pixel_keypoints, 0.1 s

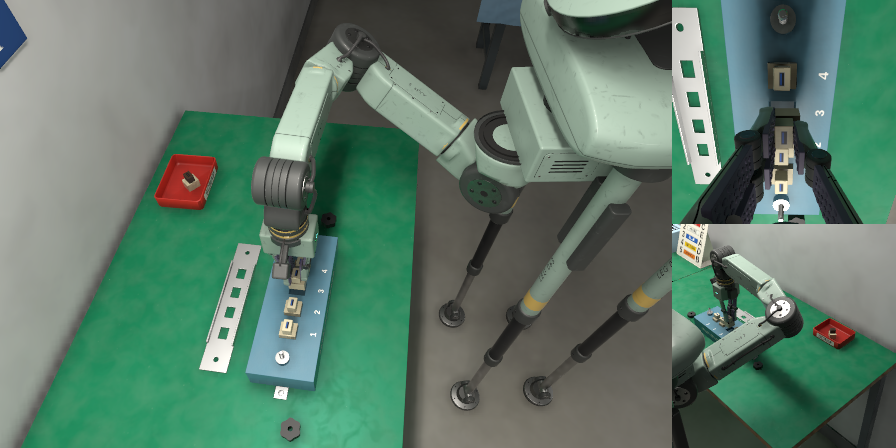R -72 85 846, 1 58 82, 99 10 -9, 15. Base. Camera 857, -2 -58 -81

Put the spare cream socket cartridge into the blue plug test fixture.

R454519515454572512465574513 B500500500
